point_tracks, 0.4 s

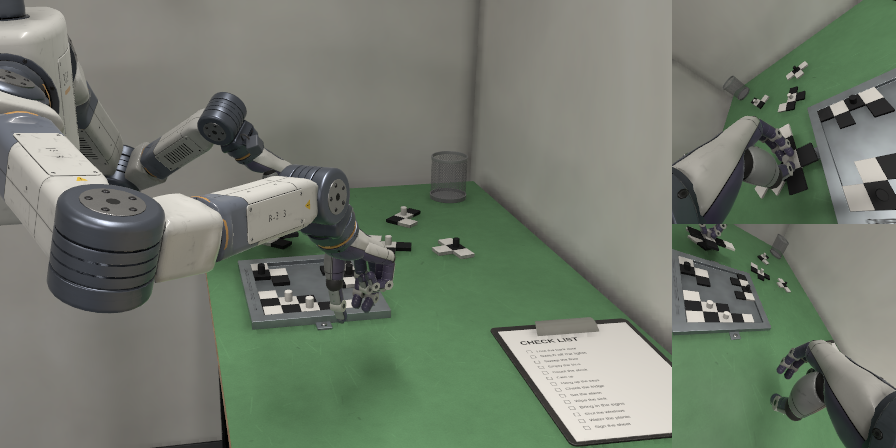R 22 115 1216, 0 94 35, 60 -28 75, 30, tips 15 24 124, 24 70 125, 6 69 125, -10 40 66, -21 39 60. L -98 -13 1631, 0 94 34, -89 16 -43, 6, tips 16 -37 124, 24 -57 125, 6 -58 125, -10 -41 59, -21 -41 53. Base. Camera 1432, 0 -94 -35
0: (351.7, 224.6, 1.174)
1: (340.0, 312.2, 1.197)
2: (361.3, 299.7, 1.235)
3: (0.015, 0.024, 0.124)
4: (0.024, 0.070, 0.125)
5: (0.006, 0.069, 0.125)
6: (-0.010, 0.040, 0.066)
7: (-0.021, 0.039, 0.060)
10: (280.6, 153.7, 1.590)
11: (275.7, 217.2, 1.626)
12: (288.4, 215.1, 1.637)
13: (0.016, -0.037, 0.124)
14: (0.024, -0.057, 0.125)
15: (0.006, -0.058, 0.125)
16: (-0.010, -0.041, 0.059)
17: (-0.021, -0.041, 0.053)
base: (0.000, 0.000, 0.000)

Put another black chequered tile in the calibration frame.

0: (351.6, 224.5, 1.174)
1: (340.0, 312.1, 1.197)
2: (361.3, 299.5, 1.235)
4: (0.024, 0.069, 0.125)
7: (-0.021, 0.039, 0.059)
10: (289.0, 172.6, 1.532)
11: (284.7, 237.5, 1.570)
12: (295.3, 236.0, 1.577)
13: (0.016, -0.042, 0.123)
14: (0.023, -0.055, 0.124)
15: (0.006, -0.056, 0.124)
